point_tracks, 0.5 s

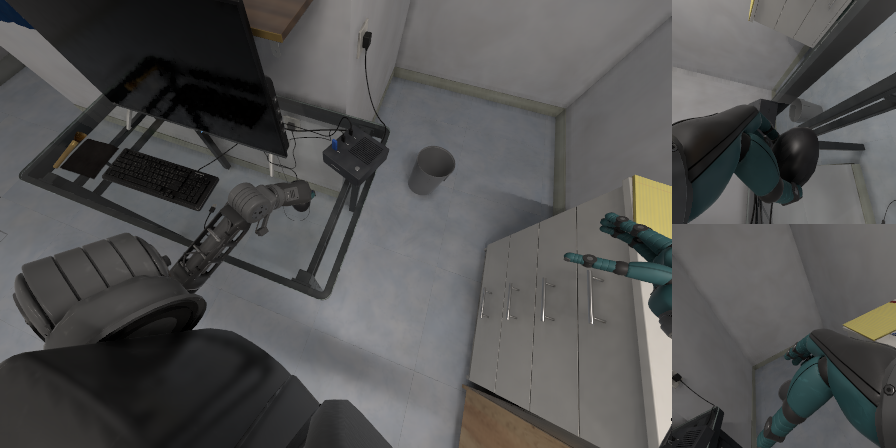R 461 26 400, -49 -46 74, 80 -57 17, 96, tips 15 -12 123, 21 106 124, 4 106 125, -13 107 122. L -117 -98 722, -11 -23 97, -98 17 -7, 36, tips 15 -12 124, 15 -80 125, 6 -45 62, -10 -43 56. Camera 689, 0 -36 -93
0: (708.4, 281.6, 0.312)
1: (572.8, 256.9, 0.390)
2: (612.0, 219.1, 0.410)
3: (0.015, -0.012, 0.123)
4: (0.021, 0.106, 0.124)
5: (0.004, 0.106, 0.125)
6: (-0.013, 0.107, 0.122)
10: (296.5, 197.1, 0.606)
11: (290.1, 194.2, 0.720)
12: (307.2, 191.3, 0.724)
13: (0.015, -0.012, 0.124)
14: (0.015, -0.080, 0.125)
15: (0.006, -0.045, 0.062)
16: (-0.010, -0.043, 0.056)

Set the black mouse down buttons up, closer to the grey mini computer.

0: (709.2, 281.9, 0.311)
1: (573.3, 257.1, 0.390)
2: (612.5, 219.3, 0.410)
10: (317.7, 197.8, 0.632)
11: (310.6, 194.5, 0.747)
12: (322.7, 192.5, 0.749)
13: (0.016, -0.036, 0.120)
14: (0.017, -0.057, 0.121)
15: (0.006, -0.045, 0.063)
